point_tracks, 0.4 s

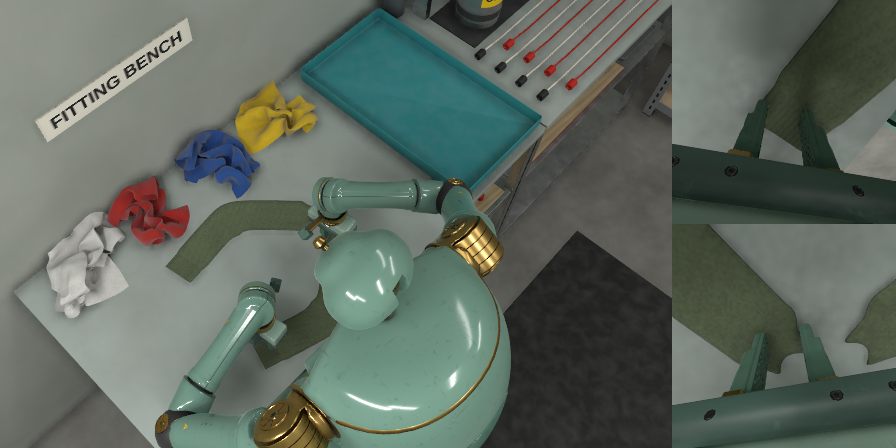R -10 38 1760, -1 49 87, -83 -49 27, 32. L -164 265 1628, 0 49 87, 83 49 -27, 32. Base. Camera 2330, 1 -49 -87
0: (331.3, 214.0, 1.655)
1: (339.8, 243.4, 1.753)
2: (322.6, 233.0, 1.767)
10: (259.3, 319.0, 1.523)
11: (273.0, 344.4, 1.621)
12: (254.9, 332.2, 1.635)
base: (0.000, 0.000, 0.000)

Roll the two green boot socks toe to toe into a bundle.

0: (331.4, 214.9, 1.659)
1: (339.8, 244.2, 1.757)
2: (322.7, 233.8, 1.771)
10: (259.7, 319.9, 1.527)
11: (273.3, 345.3, 1.624)
12: (255.2, 333.2, 1.638)
